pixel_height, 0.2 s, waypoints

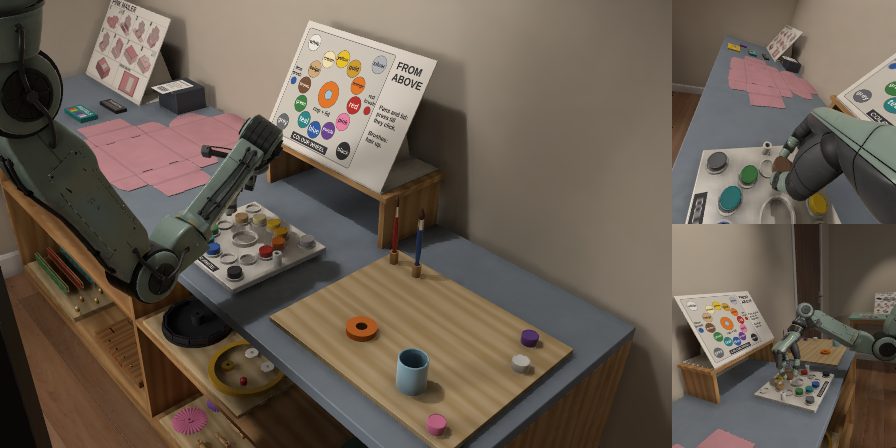R -227 744 1335, -25 97 0, -12 -3 99, 13, tips 20 34 148, 21 77 150, 9 54 76, -13 52 68. Base. Camera 831, 1 51 86, 100 -2 0

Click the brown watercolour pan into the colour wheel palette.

R223204075501500501487t502518495i502483495m500500500r500500500 B500500500
